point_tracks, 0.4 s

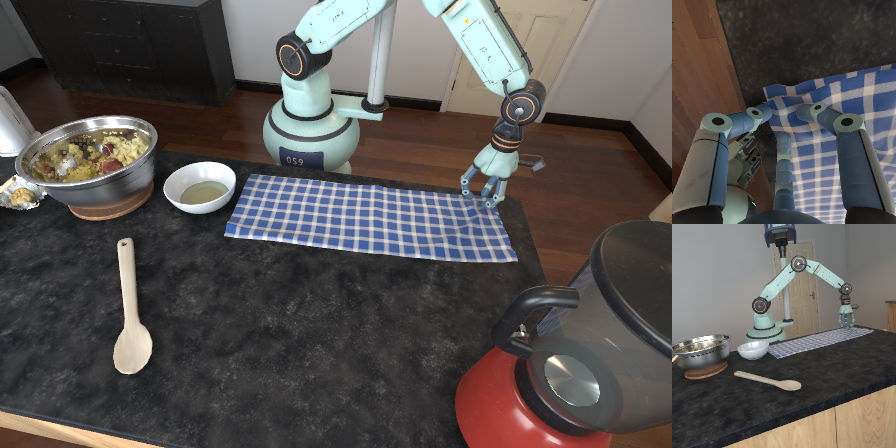R 370 -71 853, -3 70 72, -71 49 -51, 33, tips 0 -24 147, 21 12 147, -21 12 146. Camera 570, 3 -69 -72
0: (497.6, 155.9, 0.768)
1: (484.6, 190.8, 0.867)
2: (474.7, 200.1, 0.840)
3: (0.000, -0.024, 0.147)
4: (0.021, 0.012, 0.147)
5: (-0.021, 0.012, 0.146)

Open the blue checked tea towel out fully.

0: (497.2, 156.6, 0.769)
1: (482.9, 192.8, 0.864)
2: (475.9, 199.3, 0.845)
3: (0.000, -0.015, 0.147)
4: (0.013, 0.007, 0.147)
5: (-0.015, 0.009, 0.147)
